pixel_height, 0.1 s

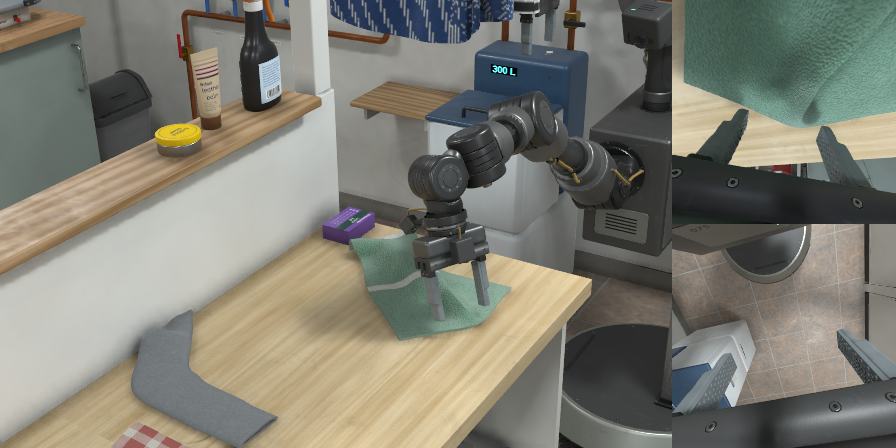R 425 673 2234, 0 100 0, -57 0 -82, 110. L 162 844 1396, 16 95 -27, 88 0 48, 75. Camera 879, -2 44 90, 100 4 0

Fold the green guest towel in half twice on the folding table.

R537041207 L461310025500500500500
